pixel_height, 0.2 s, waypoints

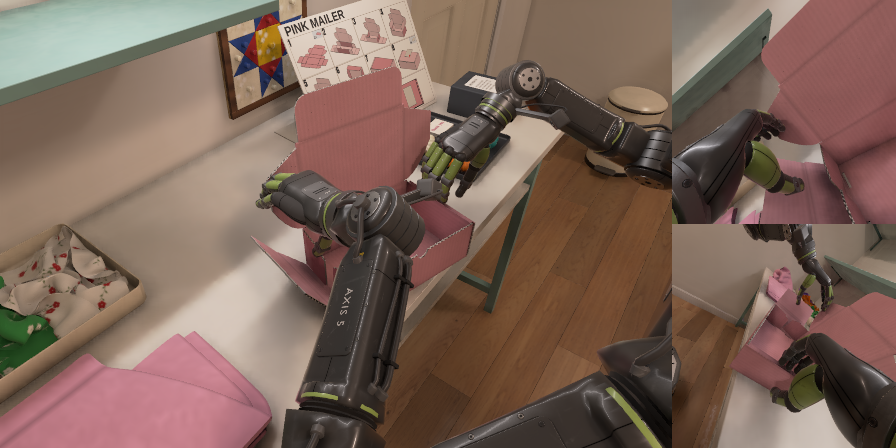R 207 510 701, -21 97 -15, -77 -26 -59, 36, tips 15 21 124, 21 72 125, 4 72 125, -13 73 122, -28 74 109. L -49 450 544, -29 88 36, 55 47 -70, 80, tips 15 0 124, 21 -94 125, 4 -94 125, -13 -95 122, -28 -94 107. Base. Camera 596, 0 64 77, 100 0 0

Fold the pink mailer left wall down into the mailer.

R450196078500500498503t500500500i500499500m500505503r500500500l500500500 L292221145500508500500i500501500m500500500r500500500l500498500 B500500500
